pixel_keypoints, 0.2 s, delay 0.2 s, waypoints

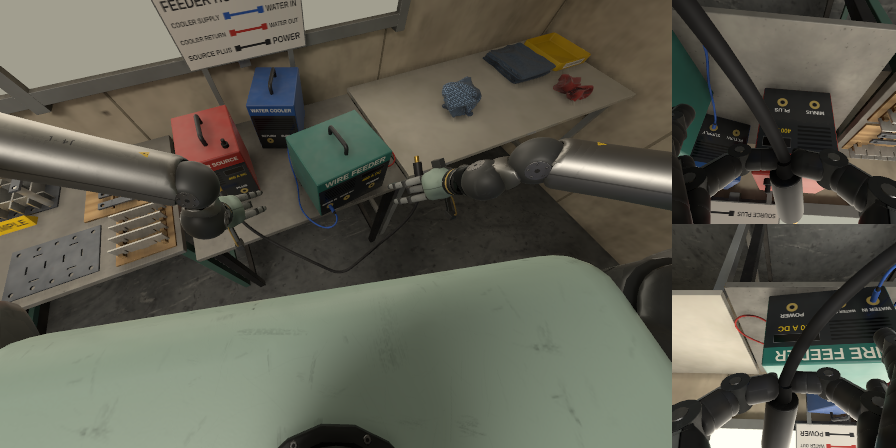R 239 -119 657, -20 -15 97, -90 41 -12, 4, tips 0 -12 126, 23 78 145, 0 9 130, -23 78 145. L -291 -39 637, -22 -12 97, -92 35 -17, 4, tips 0 13 127, 23 -78 145, 0 -9 129, -23 -83 143. Base. Camera 846, 0 -44 -90

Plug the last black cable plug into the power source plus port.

R583462697568469668565473670t500516490i500500500m500472478r500500500 L400496720410502689415500685t500484490i500500500m500527480r500496498 B499500500
